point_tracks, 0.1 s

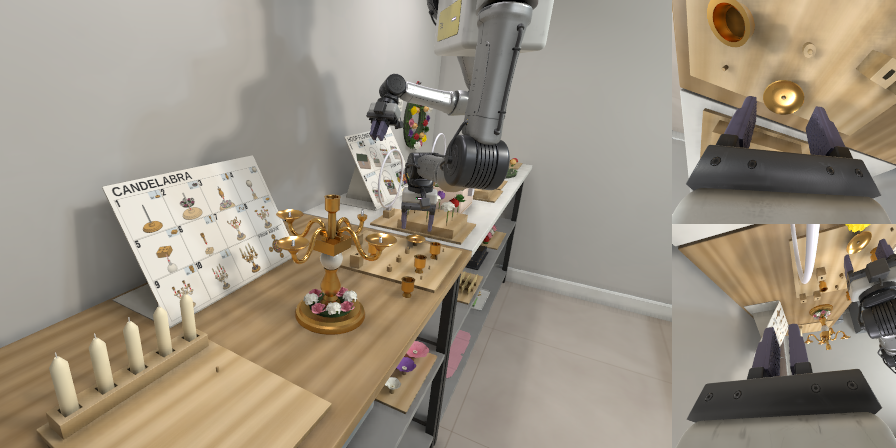R 134 -290 1303, -31 93 -18, 85 19 -48, 15. L 236 1 1167, -2 94 34, -97 -10 22, 63. Base. Camera 473, 2 -94 -34
0: (386.8, 101.3, 1.324)
1: (371.3, 133.3, 1.311)
2: (381.0, 134.2, 1.295)
10: (419.8, 183.3, 1.126)
11: (401.7, 222.0, 1.176)
12: (430.5, 224.8, 1.158)
base: (0.000, 0.000, 0.000)

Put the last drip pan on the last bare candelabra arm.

0: (386.9, 101.4, 1.325)
1: (371.4, 133.3, 1.312)
2: (381.0, 134.3, 1.295)
10: (419.6, 185.7, 1.128)
11: (401.5, 224.2, 1.179)
12: (430.2, 227.1, 1.160)
